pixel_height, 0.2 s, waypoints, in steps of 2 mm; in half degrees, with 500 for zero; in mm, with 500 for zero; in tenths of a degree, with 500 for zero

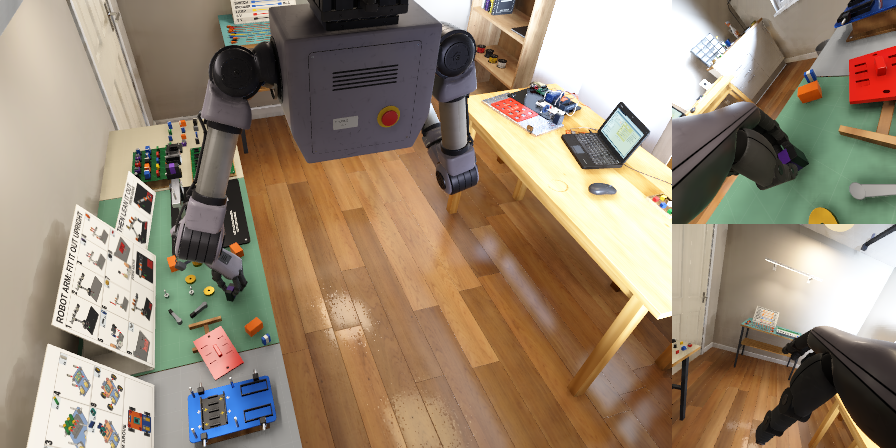R 171 700 1404, -37 86 35, -2 -38 92, 96, tips 15 -12 123, 26 105 124, 5 106 125, -16 106 122, -40 102 103. L -314 1091 867, 0 100 0, -97 0 26, 17, tips 15 -30 125, 22 -62 125, 5 -62 125, -11 -40 66, -27 -38 60. Base. Camera 1947, 0 69 73, 100 0 0

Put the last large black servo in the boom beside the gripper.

L230288428500500500483t502478492i499510497m500511495r500500497l500500497 B500500500
